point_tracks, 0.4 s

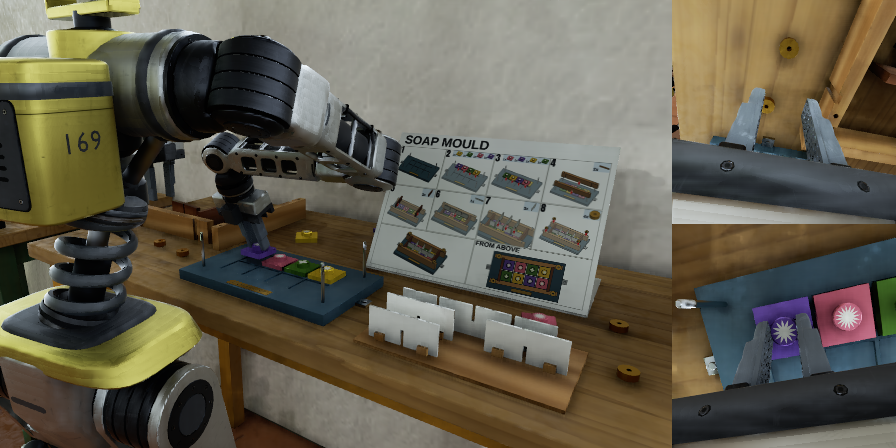R -161 37 1050, 22 80 56, 82 16 -54, 23. L -389 -69 1140, 0 96 29, 56 -24 80, 36. Base. Camera 1233, 0 -96 -29
0: (238.0, 192.4, 0.982)
1: (249.2, 239.0, 1.062)
2: (264.7, 242.8, 1.038)
10: (155.0, 137.9, 1.105)
11: (170.6, 189.7, 1.162)
12: (149.9, 194.5, 1.117)
base: (0.000, 0.000, 0.000)

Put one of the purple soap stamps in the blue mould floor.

0: (238.3, 199.5, 0.986)
1: (253.5, 246.4, 1.059)
2: (260.7, 248.2, 1.048)
10: (155.0, 138.0, 1.105)
11: (170.6, 189.8, 1.162)
12: (149.9, 194.6, 1.117)
